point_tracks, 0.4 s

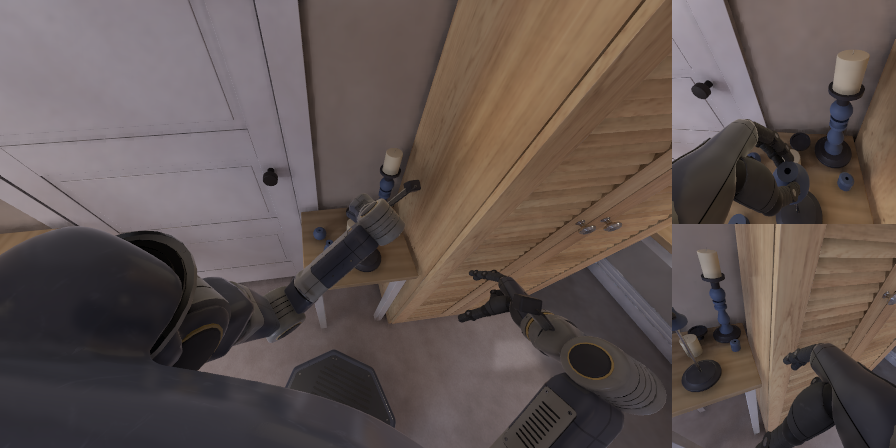R 309 164 516, -42 30 86, 54 -67 50, 96, tips 15 -12 123, 23 106 124, 6 106 125, -10 40 66, -22 39 60. L 112 -24 656, 39 32 87, 56 67 -49, 24, tips 15 -26 124, 24 -64 125, 7 -66 125, -10 -43 56, -22 -42 51. Base. Camera 1495, 0 -60 -80
0: (530.0, 292.5, 0.413)
1: (462.8, 316.5, 0.487)
2: (475.2, 274.4, 0.545)
3: (0.015, -0.012, 0.123)
4: (0.023, 0.106, 0.124)
5: (0.006, 0.106, 0.125)
6: (-0.010, 0.040, 0.066)
7: (-0.022, 0.039, 0.060)
10: (361.6, 198.0, 0.552)
11: (378.1, 219.8, 0.645)
12: (368.5, 210.2, 0.667)
13: (0.015, -0.026, 0.124)
14: (0.024, -0.064, 0.125)
15: (0.007, -0.066, 0.125)
16: (-0.010, -0.043, 0.056)
17: (-0.022, -0.042, 0.051)
base: (0.000, 0.000, 0.000)

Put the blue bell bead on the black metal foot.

0: (530.0, 292.5, 0.413)
1: (462.8, 316.4, 0.487)
2: (475.2, 274.4, 0.545)
6: (-0.010, 0.040, 0.067)
7: (-0.021, 0.039, 0.060)
10: (360.9, 203.5, 0.568)
11: (375.5, 222.3, 0.665)
12: (369.3, 216.0, 0.679)
13: (0.016, -0.043, 0.120)
14: (0.022, -0.058, 0.123)
15: (0.006, -0.057, 0.121)
16: (-0.011, -0.043, 0.056)
17: (-0.021, -0.041, 0.051)
